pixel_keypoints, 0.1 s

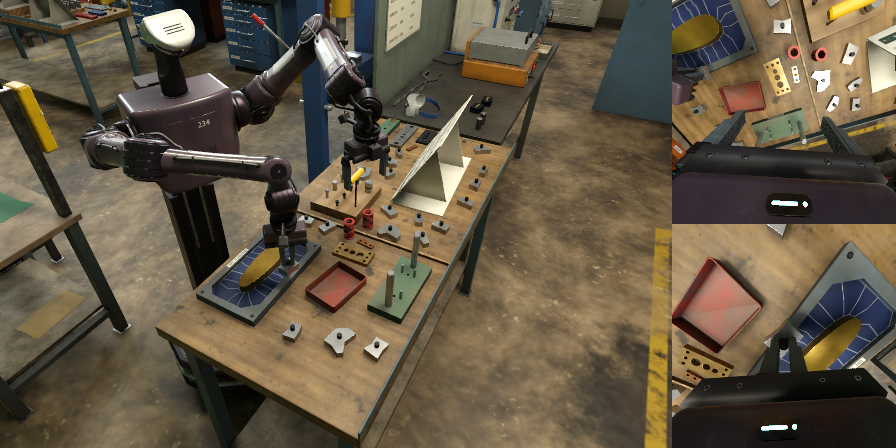R -132 101 1245, 1 77 63, -98 13 -13, 12. L 79 -125 1218, 2 77 63, 82 -37 44, 110. Base. Camera 1826, -2 -77 -63

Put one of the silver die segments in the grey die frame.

R448498508454548506448547510 L529371500547418500509442501 B500500500
